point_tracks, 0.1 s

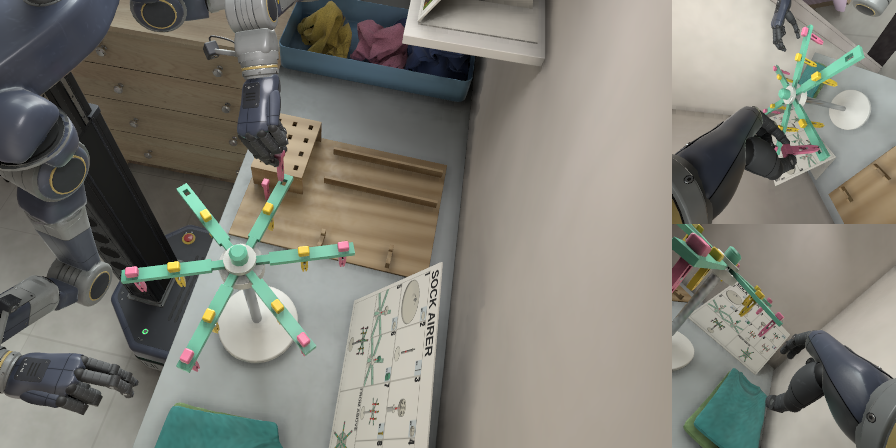R -358 263 807, 54 57 62, 84 -28 -46, 70, tips 15 4 125, 24 89 126, 6 89 125, -10 40 66, -21 39 60. L -104 -122 899, 39 61 69, 35 -79 50, 8, tips 16 -28 124, 16 -60 126, 6 -44 68, -10 -41 61, -21 -41 55. Base. Camera 1893, 3 -51 -86
0: (41.2, 358.6, 0.732)
1: (91.5, 392.8, 0.828)
2: (127.7, 385.3, 0.786)
3: (0.015, 0.004, 0.125)
4: (0.024, 0.089, 0.126)
5: (0.006, 0.089, 0.125)
6: (-0.010, 0.040, 0.066)
7: (-0.021, 0.039, 0.060)
10: (240.6, 101.1, 0.816)
11: (279.3, 147.9, 0.906)
12: (272.7, 159.5, 0.892)
13: (0.016, -0.028, 0.124)
14: (0.016, -0.060, 0.126)
15: (0.006, -0.044, 0.068)
16: (-0.010, -0.041, 0.061)
17: (-0.021, -0.041, 0.055)
base: (0.000, 0.000, 0.000)

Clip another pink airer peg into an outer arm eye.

0: (41.3, 358.7, 0.732)
1: (91.5, 392.8, 0.828)
2: (127.8, 385.3, 0.786)
6: (-0.010, 0.041, 0.066)
10: (243.3, 102.5, 0.819)
11: (280.7, 150.9, 0.906)
12: (276.0, 159.1, 0.896)
13: (0.016, -0.032, 0.123)
14: (0.017, -0.056, 0.125)
15: (0.006, -0.044, 0.069)
